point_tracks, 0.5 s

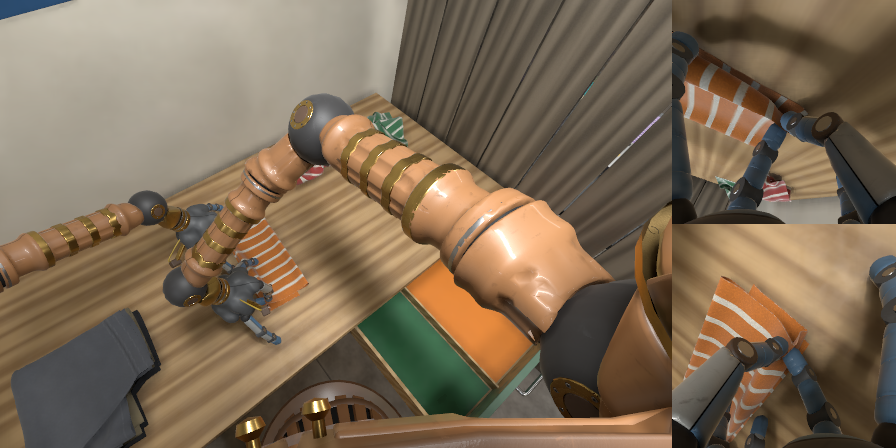R -197 206 909, 37 29 88, -86 47 20, 0, tips 0 -7 179, 115 0 177, 0 12 180, -115 0 177. L -334 45 1015, 36 29 89, -86 47 20, 0, tips 0 9 180, 115 0 177, 0 -10 181, -115 0 177. Base. Head -15 57. Camera 1738, 0 -54 -84
0: (236.0, 293.4, 0.803)
1: (266.6, 296.4, 0.907)
2: (260.7, 299.5, 0.911)
3: (0.000, -0.007, 0.179)
4: (0.115, 0.000, 0.177)
5: (0.000, 0.012, 0.180)
6: (-0.115, 0.000, 0.177)
10: (197.9, 226.7, 0.909)
11: (223.9, 239.2, 1.017)
12: (229.0, 236.1, 1.013)
13: (0.000, 0.009, 0.180)
14: (0.115, 0.000, 0.177)
15: (0.000, -0.010, 0.181)
16: (-0.115, 0.000, 0.177)
base: (0.000, 0.000, 0.000)
head: (-0.261, 0.995)

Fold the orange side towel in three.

0: (235.4, 294.8, 0.803)
1: (265.9, 297.2, 0.908)
2: (260.0, 300.3, 0.912)
3: (0.000, 0.002, 0.174)
4: (0.116, 0.000, 0.178)
5: (0.000, -0.004, 0.171)
10: (197.8, 227.5, 0.910)
11: (223.7, 239.8, 1.019)
12: (228.8, 236.8, 1.015)
13: (0.000, -0.001, 0.174)
15: (0.000, 0.006, 0.171)
16: (-0.116, 0.000, 0.177)
base: (0.000, 0.000, 0.001)
